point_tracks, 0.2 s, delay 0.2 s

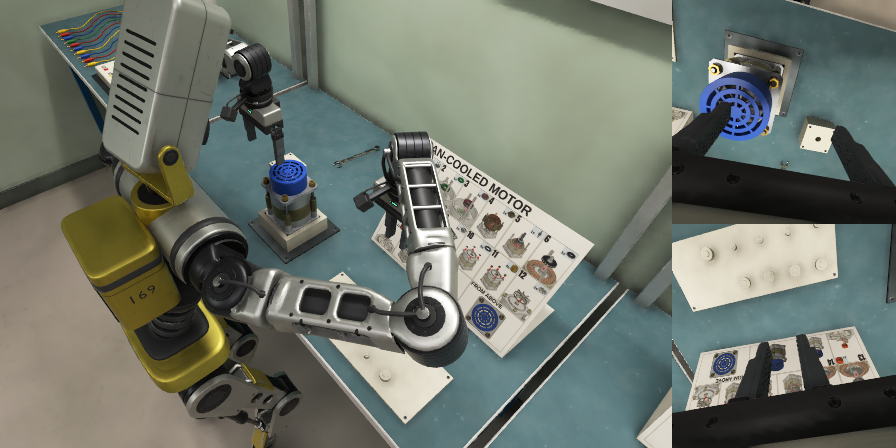R 121 25 848, 0 68 73, -64 -56 53, 28. L -166 -181 1019, 1 68 73, -64 -56 53, 110. Base. Camera 863, 0 -68 -73
0: (403.4, 190.9, 0.760)
1: (405.5, 243.1, 0.835)
2: (388.0, 229.0, 0.860)
10: (257.3, 100.7, 0.931)
11: (249.7, 133.5, 1.053)
12: (280.1, 159.4, 0.984)
base: (0.000, 0.000, 0.000)

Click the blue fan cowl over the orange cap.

0: (403.3, 190.8, 0.760)
1: (405.4, 243.0, 0.835)
2: (387.9, 229.0, 0.860)
10: (222.6, 81.0, 0.956)
11: (218.8, 115.2, 1.078)
12: (246.3, 139.3, 1.009)
